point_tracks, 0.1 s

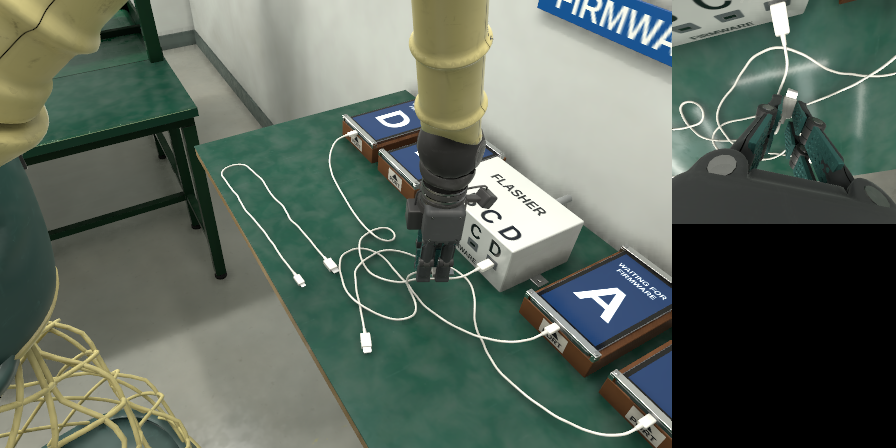R 155 69 829, 2 75 66, -1 67 -75, 15. Base. Camera 1503, 0 -74 -67
0: (439.8, 208.5, 0.749)
1: (429.6, 257.8, 0.842)
2: (432.4, 273.6, 0.816)
base: (0.000, 0.000, 0.000)

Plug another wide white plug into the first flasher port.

0: (419.6, 184.6, 0.793)
1: (411.1, 236.2, 0.882)
2: (415.4, 244.3, 0.867)
